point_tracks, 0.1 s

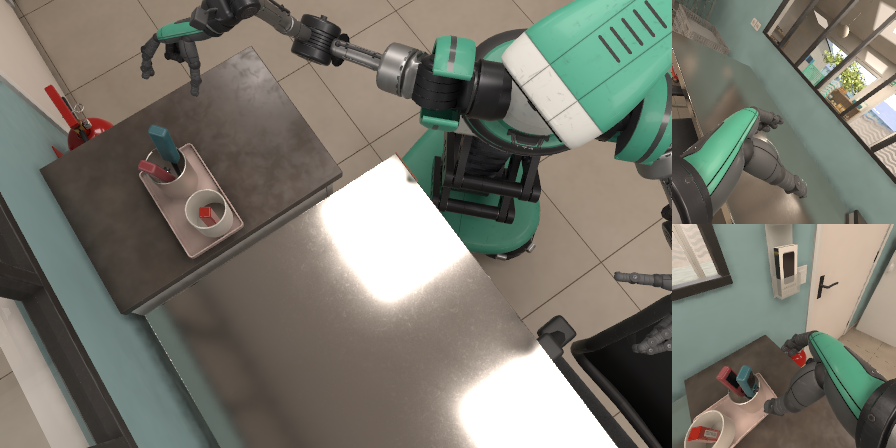R -313 -274 1042, -26 76 60, -92 -38 9, 83, tips 15 -2 124, 24 96 126, 7 96 125, -10 40 66, -22 39 59. L 489 144 902, -97 21 13, -18 -95 24, 96, tips 15 12 123, 21 -106 124, 4 -106 125, -13 -107 122, -28 -104 102. Camera 1194, -1 -26 -97
0: (175.7, 17.0, 0.970)
1: (194.7, 88.9, 1.037)
2: (146.4, 69.4, 1.046)
3: (0.015, -0.002, 0.124)
4: (0.024, 0.096, 0.126)
5: (0.007, 0.096, 0.125)
6: (-0.010, 0.040, 0.066)
7: (-0.022, 0.039, 0.059)
10: (708.9, 296.2, 0.886)
11: (621.1, 276.1, 0.916)
12: (642.8, 346.0, 0.888)
13: (0.015, 0.012, 0.123)
14: (0.021, -0.106, 0.124)
15: (0.004, -0.106, 0.125)
16: (-0.013, -0.107, 0.122)
17: (-0.028, -0.104, 0.102)

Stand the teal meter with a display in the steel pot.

done
